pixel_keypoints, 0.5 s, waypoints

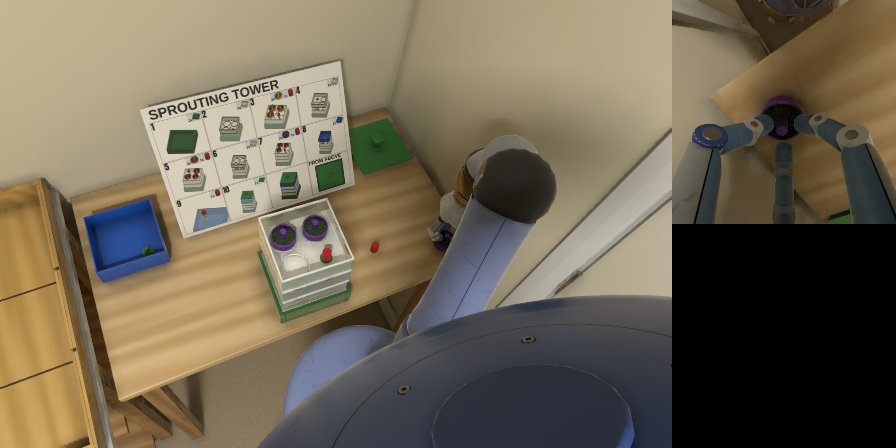R 252 21 1174, -9 49 87, -79 -56 24, 25, tips 0 -21 147, 18 10 147, -18 10 147. Base. Camera 1047, 9 -49 -86

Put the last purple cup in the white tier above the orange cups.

R624474506616521506601508504t500503500i496498500m503498500
